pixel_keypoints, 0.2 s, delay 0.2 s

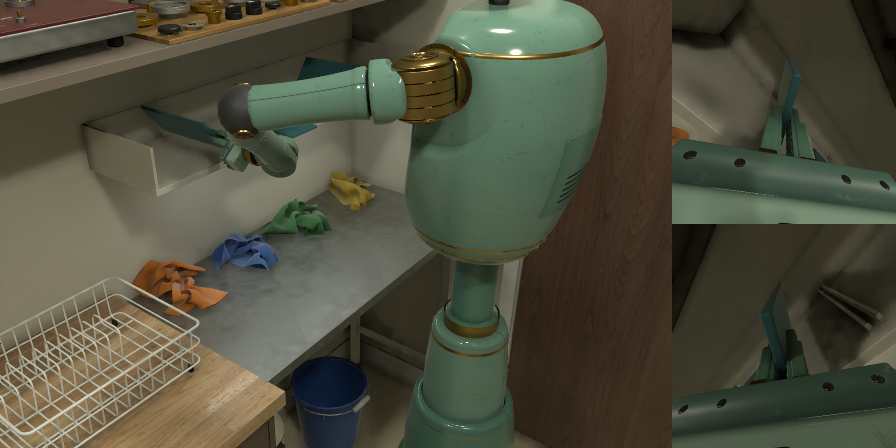R 39 -414 1950, -79 -28 54, 48 25 84, 8. L -287 -205 1572, -79 -28 54, 47 -85 25, 7. Base. Camera 1919, -1 -88 -48

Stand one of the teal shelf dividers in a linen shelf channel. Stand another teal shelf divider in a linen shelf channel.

R547289510512278512516279508 L424372518390352517386360516 B500500500
